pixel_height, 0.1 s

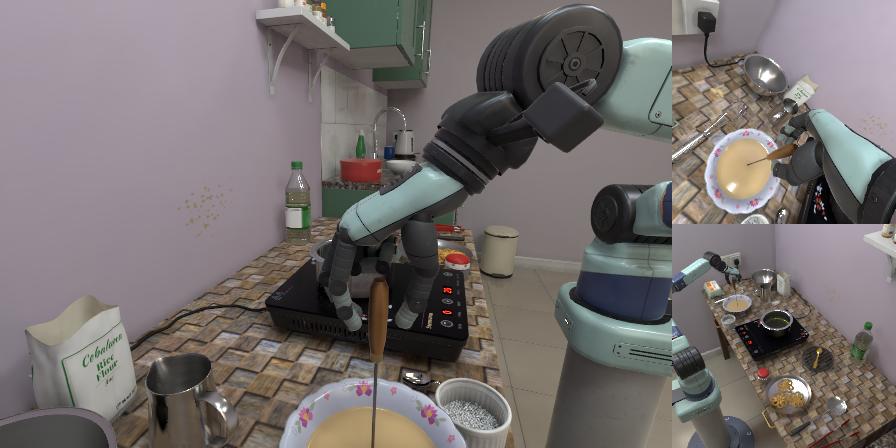R 40 163 277, 0 100 0, -99 0 10, 30, tips 15 25 124, 24 70 125, 6 70 125, -10 40 66, -21 39 59. Camera 380, 0 27 96, 100 0 0

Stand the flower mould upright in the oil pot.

R378311217500500500492t500504500i500495500m500496500r500500499l501500501
